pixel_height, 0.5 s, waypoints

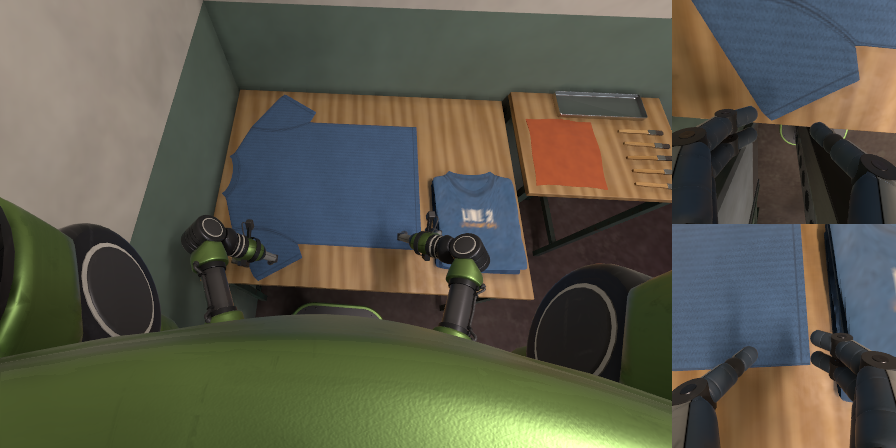R 245 883 295, 3 87 50, 100 -2 -2, 52, tips 0 -35 146, 12 34 147, -12 34 147. L -229 882 211, 0 100 0, 100 0 -6, 52, tips 0 35 146, 12 -34 146, -12 -34 146. Base. Camera 987, 0 94 35, 100 0 0

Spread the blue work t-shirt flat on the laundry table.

R410241021499488493501t500500500i500500500m500500500 L264267020500500500501t500500500i500500500m500500500 B500500500
